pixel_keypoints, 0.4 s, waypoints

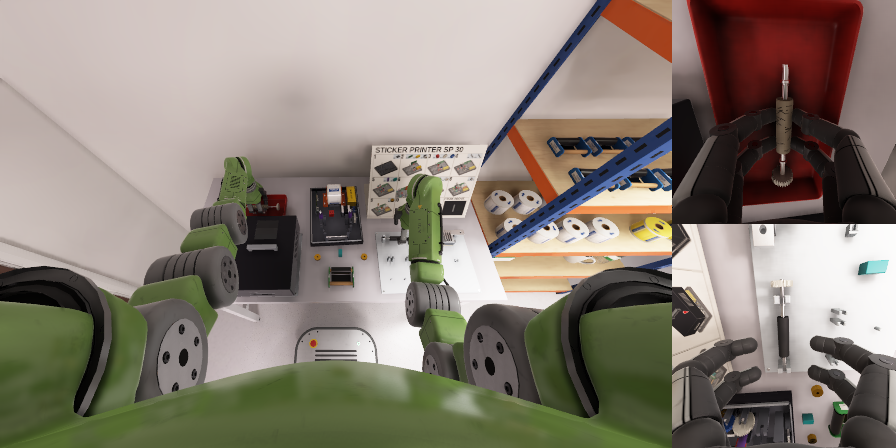R 247 30 841, 0 50 86, 0 86 -50, 53, tips 18 -34 134, 18 34 134, -18 34 134, -18 -34 133. L -325 -76 970, 0 42 91, 0 -91 42, 12, tips 18 14 146, 18 -14 147, -18 -14 146, -18 14 146. Base. Head 0 60. Camera 827, 0 -50 -87

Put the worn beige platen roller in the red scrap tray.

R574485500563498500566523500t500500500i500500500m500500499r500500500 L415451505425471502424476507t500486494i500520491m500518492r500481492 B500500500
